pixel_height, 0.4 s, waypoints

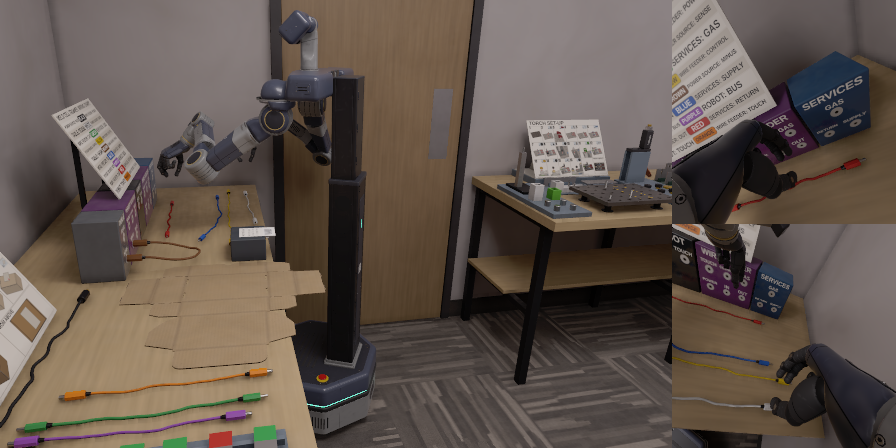R -382 494 2121, -1 98 -21, -100 0 7, 28, tips 15 25 124, 24 69 125, 6 68 125, -10 40 66, -21 39 59. L -635 505 1901, -11 99 7, 93 8 37, 22, tips 15 -28 125, 24 -65 125, 6 -66 125, -10 -40 67, -22 -39 59. Base. Camera 667, 1 35 94, 100 -2 0

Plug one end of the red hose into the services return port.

R245158174500500500501t500500500i500501500m500500500r500500499l501500499 L171172164500500500500t500500500i500500501m500499500r500500500l500500500 B544484457
